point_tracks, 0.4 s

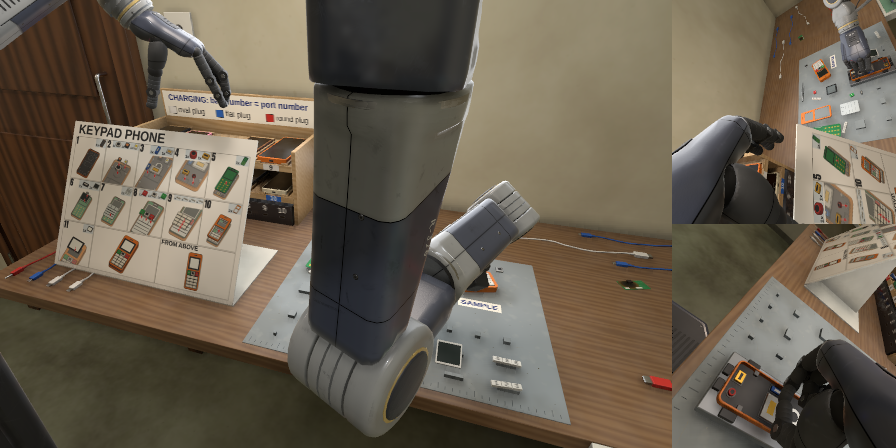R 104 157 621, -1 87 49, -95 -16 26, 0, tips 17 40 106, 19 51 108, 7 44 68, -10 40 60, -21 39 54. L -254 -211 656, 0 87 49, -99 7 -12, 96, tips 15 12 123, 21 -106 124, 4 -106 125, -13 -107 122, -28 -104 102. Base. Camera 1294, 1 -87 -49
0: (406.5, 258.4, 0.562)
1: (405.2, 320.8, 0.619)
2: (392.9, 318.0, 0.624)
3: (0.017, 0.040, 0.106)
4: (0.019, 0.051, 0.108)
5: (0.007, 0.044, 0.068)
6: (-0.010, 0.040, 0.060)
7: (-0.021, 0.039, 0.054)
10: (172.4, 20.7, 0.597)
11: (151.4, 100.7, 0.649)
12: (221.6, 98.9, 0.663)
13: (0.015, 0.012, 0.123)
14: (0.021, -0.106, 0.124)
15: (0.004, -0.106, 0.125)
16: (-0.013, -0.107, 0.122)
17: (-0.028, -0.104, 0.102)
base: (0.000, 0.000, 0.000)

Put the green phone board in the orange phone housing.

0: (391.3, 233.2, 0.582)
1: (396.5, 297.1, 0.635)
2: (374.6, 292.4, 0.645)
3: (0.015, 0.018, 0.108)
4: (0.016, 0.073, 0.108)
5: (0.007, 0.044, 0.072)
6: (-0.010, 0.040, 0.064)
7: (-0.021, 0.039, 0.059)
10: (172.5, 20.7, 0.597)
11: (151.4, 100.7, 0.649)
12: (221.6, 99.0, 0.663)
